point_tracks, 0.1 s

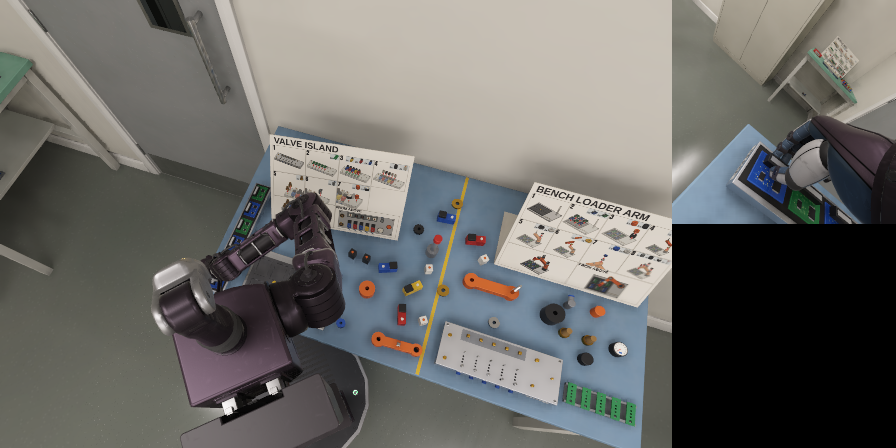R -372 165 1268, 4 41 91, -94 -30 17, 8, tips 13 28 105, 20 48 106, 6 49 105, -8 34 49, -18 34 44. Base. Camera 2076, -3 -41 -91
0: (199.3, 264.8, 1.159)
1: (216.5, 278.7, 1.266)
2: (208.4, 275.8, 1.271)
3: (0.013, 0.028, 0.105)
4: (0.020, 0.048, 0.106)
5: (0.006, 0.049, 0.105)
6: (-0.008, 0.034, 0.049)
7: (-0.018, 0.034, 0.044)
base: (0.000, 0.000, 0.000)

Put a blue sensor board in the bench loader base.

0: (202.7, 263.9, 1.138)
1: (218.8, 277.7, 1.246)
2: (212.8, 275.5, 1.250)
3: (0.015, 0.041, 0.101)
4: (0.019, 0.041, 0.104)
5: (0.005, 0.044, 0.103)
6: (-0.008, 0.034, 0.048)
7: (-0.018, 0.034, 0.043)
